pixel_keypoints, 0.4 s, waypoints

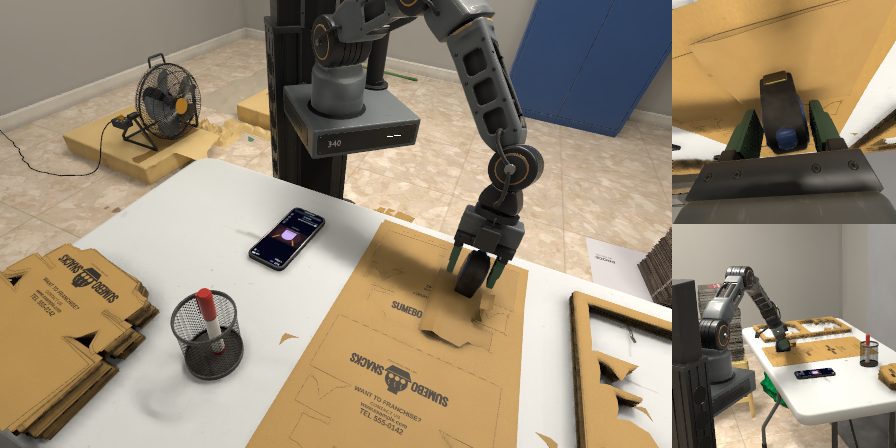R 238 81 646, -23 90 38, 88 35 -31, 58. Camera 514, 7 -75 -66

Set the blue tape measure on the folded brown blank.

R654488383594558440661599420
